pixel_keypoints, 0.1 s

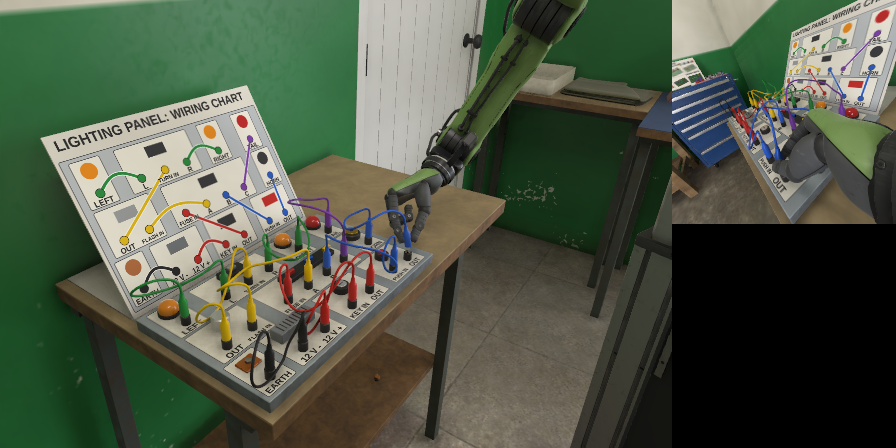R 129 20 920, -2 93 -37, -100 -3 -3, 0, tips 19 40 124, 16 60 127, 7 45 63, -10 43 56. Camera 1332, 1 -88 -47

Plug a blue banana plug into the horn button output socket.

R570427500578518501567517501t498527488i506468485m500500500r500500500
